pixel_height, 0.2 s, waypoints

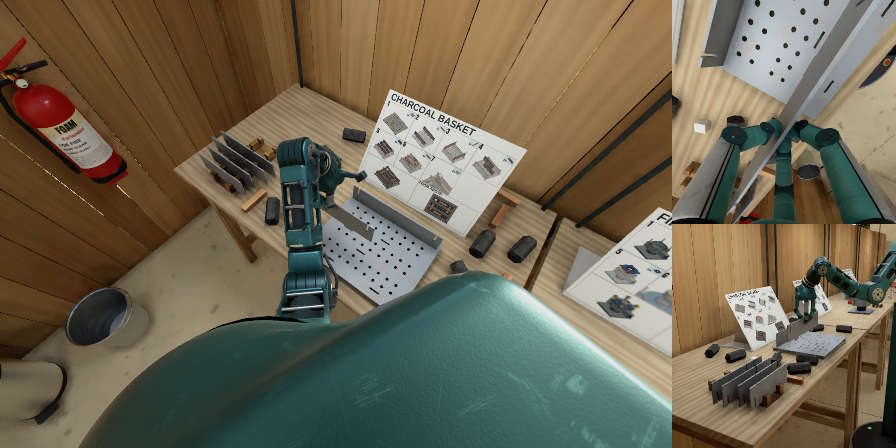R -29 639 455, 0 100 1, -62 1 -79, 0, tips 0 -11 153, 5 3 151, -6 3 151. Base. Camera 805, 0 86 51, 100 0 0

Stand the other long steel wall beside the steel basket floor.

R330212162500500499523t500525484i474485478m526485478 B500500500
